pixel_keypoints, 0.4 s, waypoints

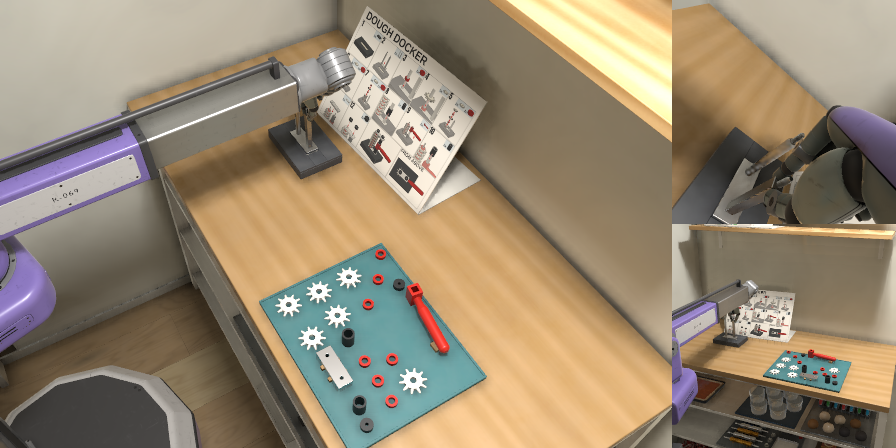R -65 -255 1527, 2 61 79, -48 -69 54, 0, tips 15 36 122, 16 57 121, 7 33 70, -8 28 64, -17 31 56. Base. Camera 1172, 0 -63 -78

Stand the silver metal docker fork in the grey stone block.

R468271501473336501469328501t504519492i502487496m500500500r500500499l501500501
